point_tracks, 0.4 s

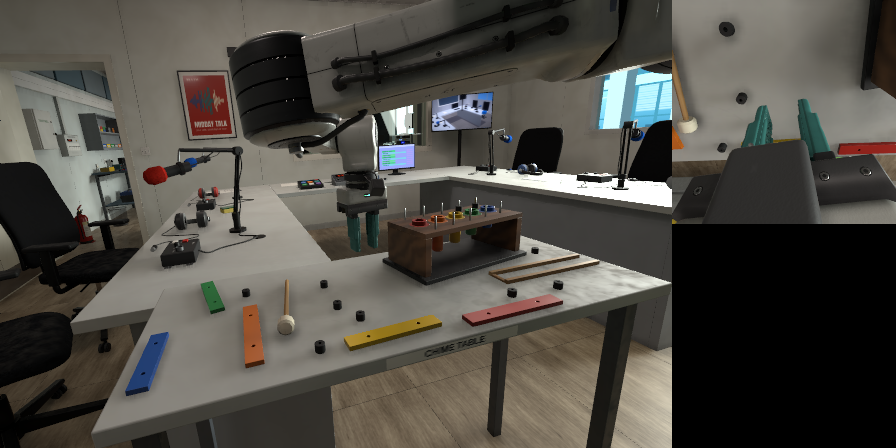R 60 41 698, 7 97 25, 90 -17 40, 32. Base. Camera 340, -6 -97 -25
0: (360.3, 186.7, 0.668)
1: (352.5, 244.5, 0.688)
2: (373.2, 239.9, 0.709)
base: (0.000, 0.000, 0.000)

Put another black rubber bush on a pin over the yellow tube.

0: (334.6, 216.1, 0.635)
1: (327.0, 275.9, 0.655)
2: (349.6, 270.1, 0.676)
